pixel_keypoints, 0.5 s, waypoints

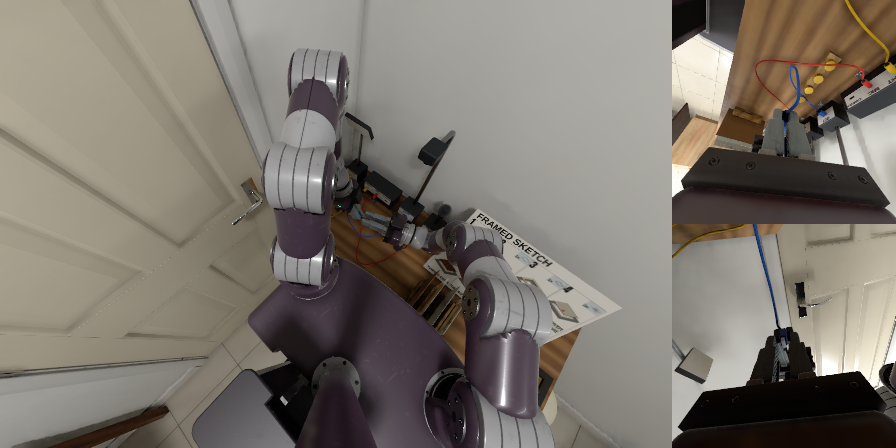R 104 -17 822, -92 -35 17, -39 83 -41, 19. L 69 -34 821, 39 55 74, 38 -83 41, 9. Base. Camera 932, 0 -44 -90

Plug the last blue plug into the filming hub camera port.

R563510501531486499528496504 L506449500521480497519486502 B500500500
